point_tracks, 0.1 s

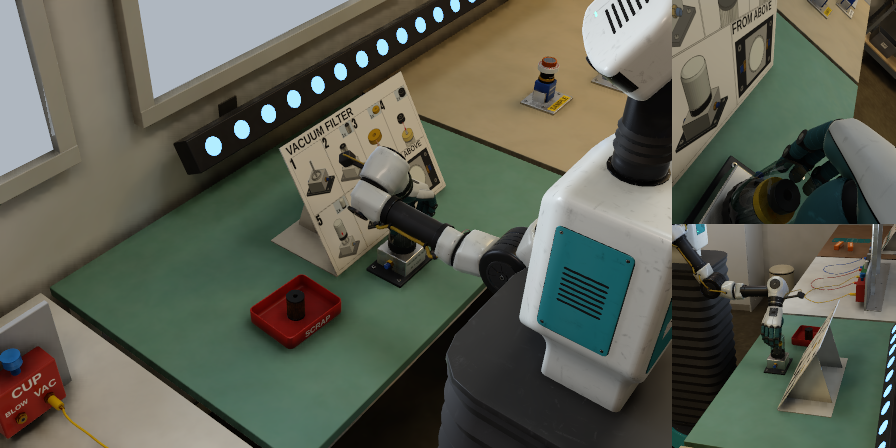R 139 -5 1688, -1 78 62, 59 -50 63, 51, tips 15 14 124, 21 80 126, 4 79 125, -13 73 121, -27 75 109. Base. Camera 1161, 0 -78 -62
0: (405.7, 173.3, 1.613)
1: (392.9, 229.4, 1.665)
2: (411.3, 212.5, 1.710)
3: (0.015, 0.014, 0.124)
4: (0.021, 0.080, 0.126)
5: (0.004, 0.079, 0.125)
6: (-0.013, 0.073, 0.121)
7: (-0.027, 0.075, 0.109)
base: (0.000, 0.000, 0.000)

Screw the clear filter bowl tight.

0: (404.4, 172.9, 1.613)
1: (390.0, 224.7, 1.676)
2: (412.6, 216.5, 1.698)
3: (0.017, 0.026, 0.123)
4: (0.021, 0.072, 0.125)
5: (0.004, 0.074, 0.125)
7: (-0.027, 0.076, 0.109)
